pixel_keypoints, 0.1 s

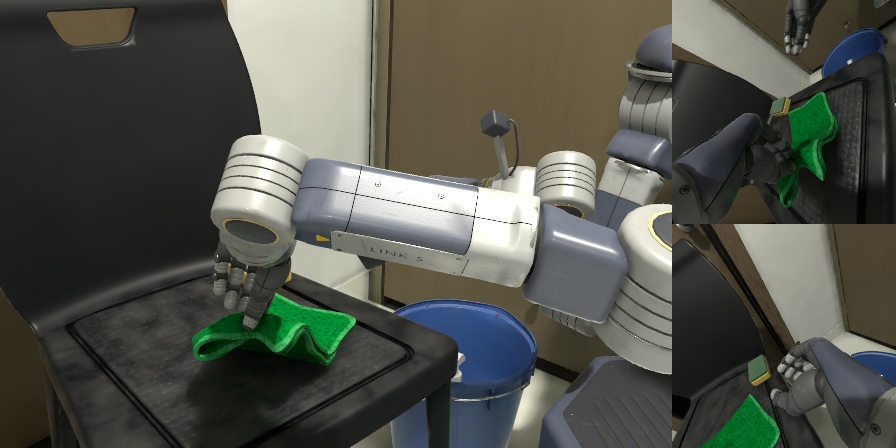R 69 -2 892, -88 46 12, -7 -38 92, 26, tips 15 26 124, 21 68 125, 4 67 125, -13 68 122, -28 70 110. L -86 91 711, -27 81 51, -11 50 -86, 3, tips 14 -33 126, 22 -52 126, 3 -50 126, -13 -48 122, -28 -49 110. Camera 904, 0 -92 -38

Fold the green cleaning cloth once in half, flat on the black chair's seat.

R630435500552507498547486502t500500500i500499500m500500500r500500500l500500500 L450428500422574508426558502t502480494i499512496m501506497r500500500l500500500
